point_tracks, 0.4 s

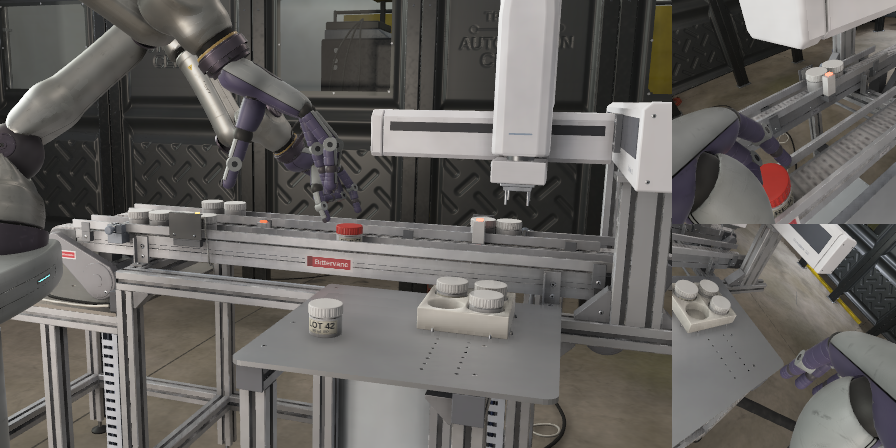R -72 -58 855, -1 98 18, 100 0 9, 106, tips 16 -12 136, 28 115 137, 5 116 138, -18 116 134. L 8 -26 1378, 34 94 -5, -59 17 -79, 48, tips 16 -3 137, 27 -99 138, 5 -36 98, -11 -30 88. Camera 378, 1 -98 -18
0: (278.2, 80.5, 0.833)
1: (228.4, 177.0, 0.849)
2: (327.8, 177.3, 0.861)
3: (0.016, -0.012, 0.136)
4: (0.028, 0.115, 0.137)
5: (0.005, 0.116, 0.138)
6: (-0.018, 0.116, 0.134)
10: (319.1, 155.2, 1.384)
11: (328.9, 212.8, 1.351)
12: (348.3, 207.6, 1.405)
13: (0.016, -0.003, 0.137)
14: (0.027, -0.099, 0.138)
15: (0.005, -0.036, 0.098)
16: (-0.011, -0.030, 0.088)

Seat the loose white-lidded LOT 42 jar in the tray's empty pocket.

10: (315.1, 160.2, 1.300)
11: (317.2, 222.4, 1.267)
12: (344.3, 217.7, 1.309)
16: (-0.011, -0.031, 0.087)
